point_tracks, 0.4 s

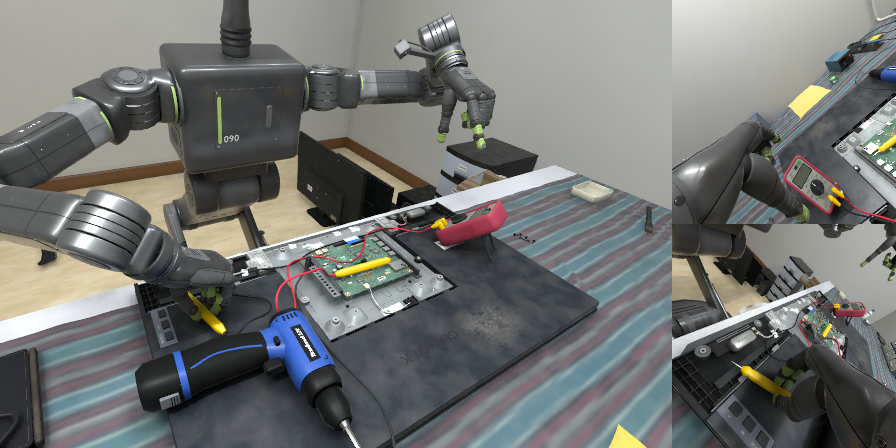R -203 131 584, -8 85 53, 67 -34 66, 8, tips 15 33 124, 24 57 125, 6 57 125, -10 42 56, -22 42 51. L 243 -164 732, 2 95 31, -41 -28 87, 69, tips 15 12 123, 15 -101 125, 6 -43 74, -10 -40 66, -21 -39 60. Camera 477, 8 -85 -53
0: (195.2, 244.3, 0.521)
1: (195.6, 312.0, 0.575)
2: (212.1, 303.1, 0.594)
3: (0.015, 0.033, 0.124)
4: (0.024, 0.057, 0.125)
5: (0.006, 0.057, 0.125)
6: (-0.010, 0.042, 0.056)
7: (-0.022, 0.042, 0.051)
10: (465.3, 72.4, 0.695)
11: (445.0, 136.9, 0.771)
12: (476.9, 140.7, 0.694)
13: (0.015, 0.012, 0.123)
14: (0.015, -0.101, 0.125)
15: (0.006, -0.043, 0.074)
16: (-0.010, -0.040, 0.066)
17: (-0.021, -0.039, 0.060)

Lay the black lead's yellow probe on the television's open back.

0: (195.3, 244.5, 0.521)
1: (194.6, 312.8, 0.574)
2: (213.2, 302.7, 0.595)
3: (0.015, 0.031, 0.124)
4: (0.024, 0.059, 0.126)
5: (0.006, 0.059, 0.126)
6: (-0.011, 0.042, 0.057)
10: (465.4, 72.5, 0.695)
11: (444.9, 137.0, 0.771)
12: (477.2, 140.8, 0.693)
13: (0.015, 0.013, 0.123)
14: (0.015, -0.105, 0.123)
16: (-0.010, -0.040, 0.065)
